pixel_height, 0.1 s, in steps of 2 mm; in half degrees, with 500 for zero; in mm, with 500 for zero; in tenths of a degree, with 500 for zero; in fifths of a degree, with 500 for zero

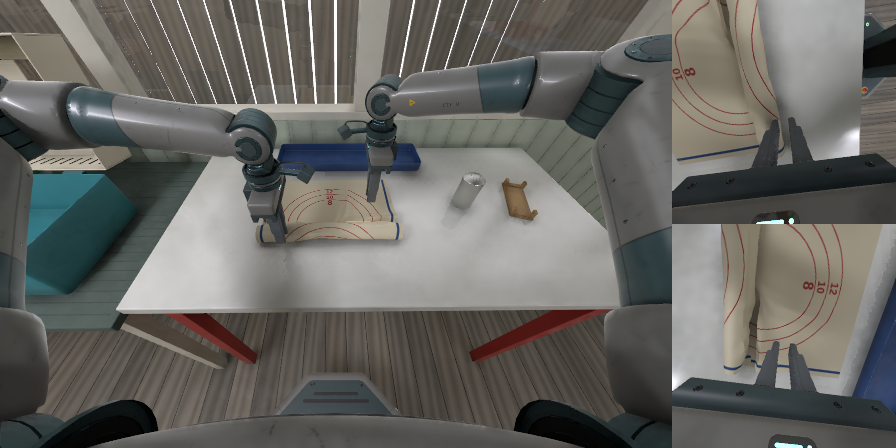R 101 434 489, 0 100 -1, -1 1 100, 18. L -137 443 350, 0 100 0, 1 0 -100, 18. Base. Head 0 49. Camera 1333, 0 75 66, 100 0 0

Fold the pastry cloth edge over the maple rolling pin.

R369196439501500500500 L280234445
